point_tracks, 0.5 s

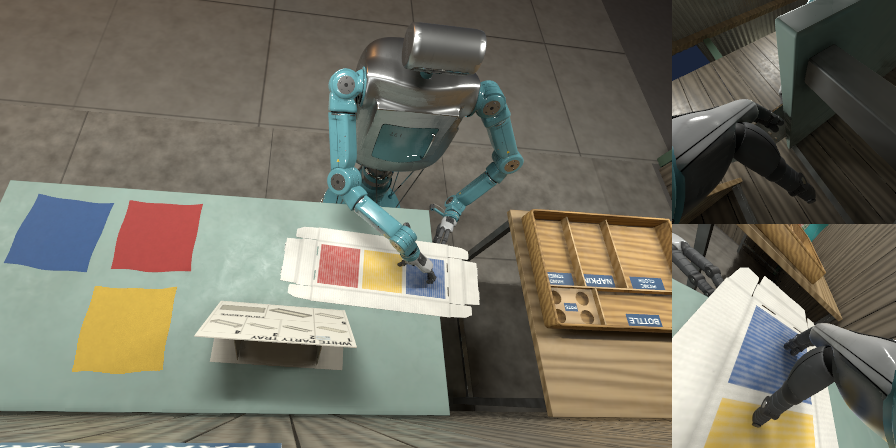R 290 175 1360, -14 47 87, 90 43 -9, 96, tips 15 -12 123, 21 105 124, 3 106 125. L 405 90 1508, -43 90 7, 10 -3 99, 96, tips 15 12 123, 21 -106 124, 4 -104 126. Base. Camera 2076, 13 -42 -90
0: (425.3, 257.8, 1.256)
1: (399.5, 263.5, 1.366)
2: (428.4, 277.5, 1.355)
3: (0.015, -0.012, 0.123)
4: (0.021, 0.105, 0.124)
5: (0.003, 0.106, 0.125)
10: (447.8, 218.7, 1.499)
11: (432.2, 243.9, 1.565)
12: (436.9, 246.6, 1.450)
13: (0.015, 0.012, 0.123)
14: (0.021, -0.106, 0.124)
15: (0.004, -0.104, 0.126)
base: (0.000, 0.000, 0.000)

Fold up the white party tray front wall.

0: (424.6, 258.7, 1.264)
1: (398.3, 263.5, 1.373)
2: (426.8, 277.6, 1.366)
3: (0.015, -0.013, 0.123)
5: (0.006, 0.106, 0.126)
10: (448.9, 218.2, 1.487)
11: (433.1, 243.5, 1.554)
12: (437.9, 246.3, 1.439)
15: (0.004, -0.111, 0.124)
